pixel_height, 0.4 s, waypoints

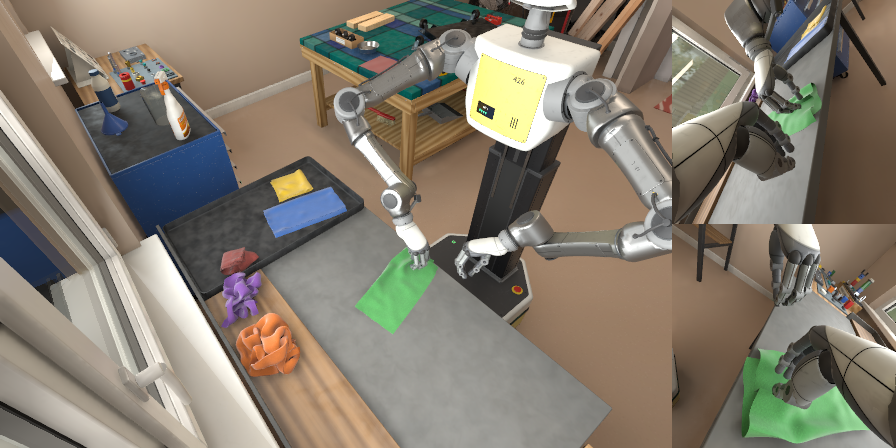R 195 1026 816, 0 100 0, 49 0 -87, 15, tips 16 36 134, 25 66 135, 7 67 135, -11 65 131. L 338 990 733, -22 95 -22, 96 17 -23, 6, tips 17 -39 134, 25 -61 136, 6 -62 135, -11 -62 131. Base. Camera 1061, -5 72 70, 100 7 0

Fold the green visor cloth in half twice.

R413253047500493500511t499495500i500504500m500504500r500508500 L467270071500500500501t500500500i500499499m500500500r500500500 B500500500
